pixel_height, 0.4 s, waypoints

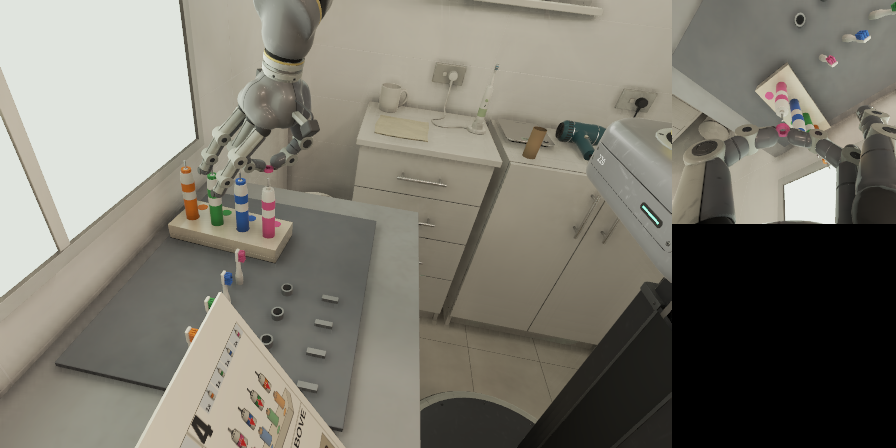R -93 327 617, -16 98 14, -81 -4 -59, 10, tips 0 -19 158, 30 102 173, 0 14 160, -30 101 173. Base. Camera 523, 6 58 81, 100 -10 0

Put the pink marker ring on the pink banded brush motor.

R266168192500500500490t500504498i500499500m500494497r500500500 B500500500
